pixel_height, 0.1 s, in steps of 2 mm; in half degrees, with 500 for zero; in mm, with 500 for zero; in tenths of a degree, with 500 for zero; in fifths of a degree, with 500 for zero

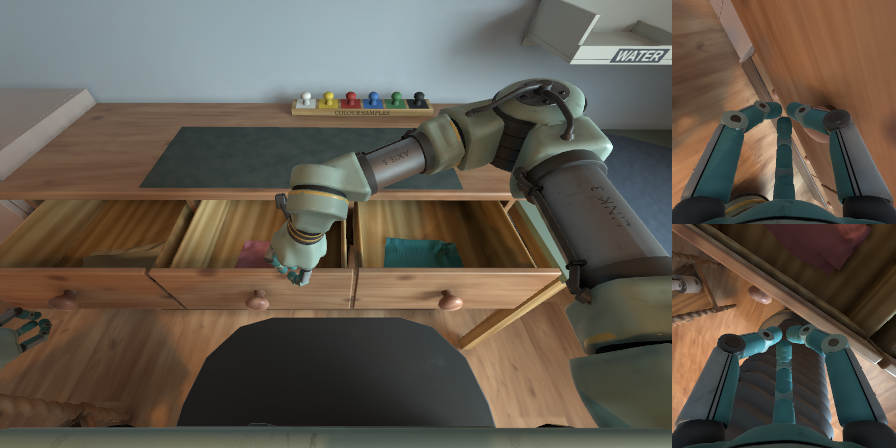R -92 467 265, -30 95 7, 95 30 0, 7, tips 0 -11 146, 10 6 146, -10 5 146. L -703 619 209, -24 66 71, -7 -74 67, 7, tips 0 12 147, 10 -5 147, -10 -5 147. Base. Head 0 50. Camera 1350, 0 77 63, 100 0 0

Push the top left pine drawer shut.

R289268441t500500500i500500500m500500500 L040324364510502499501t500499499i500500500m500500500 B500500500
